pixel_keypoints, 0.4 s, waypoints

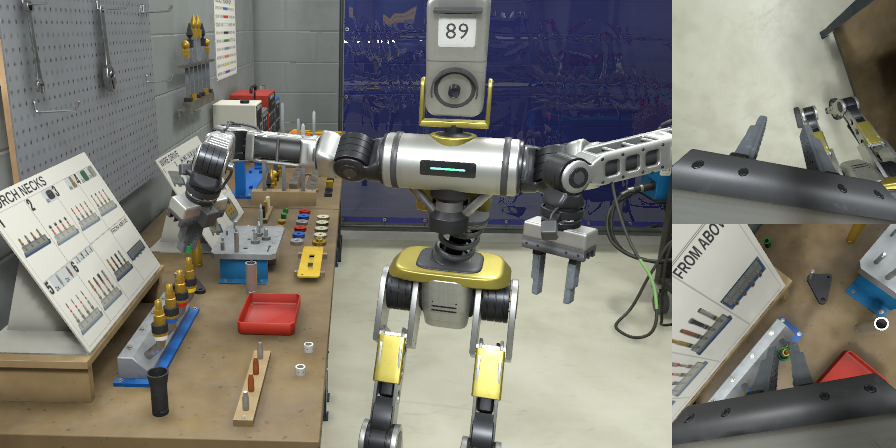R -312 41 1379, -34 79 51, 63 -21 74, 17. L 376 116 1136, -1 96 29, -72 -21 66, 47. Base. Camera 618, 1 -96 -29

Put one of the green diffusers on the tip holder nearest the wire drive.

R366464502347535504358530500 L722500500 B500500500
